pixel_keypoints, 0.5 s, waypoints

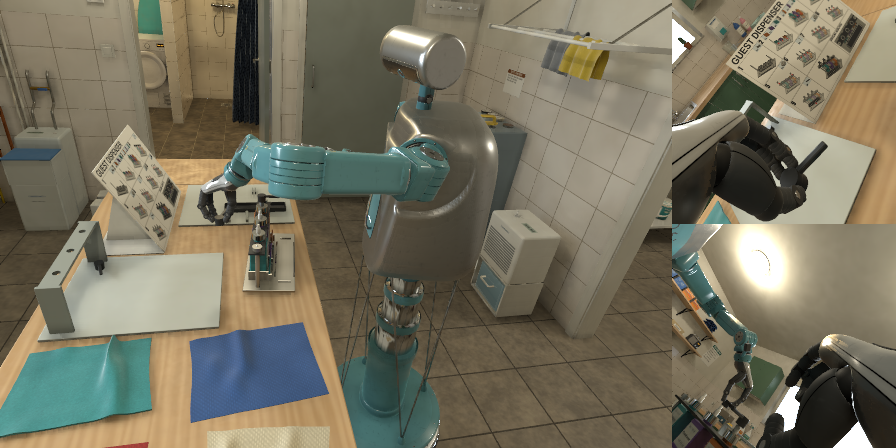R -64 -173 1378, -54 67 -51, -13 -66 -74, 22, tips 17 21 106, 17 72 108, 6 44 74. L -300 -18 1075, -8 87 49, 97 18 -17, 17, tips 15 -31 124, 24 -63 125, 6 -63 125. Base. Camera 740, 8 -87 -49

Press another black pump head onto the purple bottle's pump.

R499389500481429502479412497t500500500i500500500m500500500 L397410524401476520396471526t500485495i499507498m500509497 B500500500
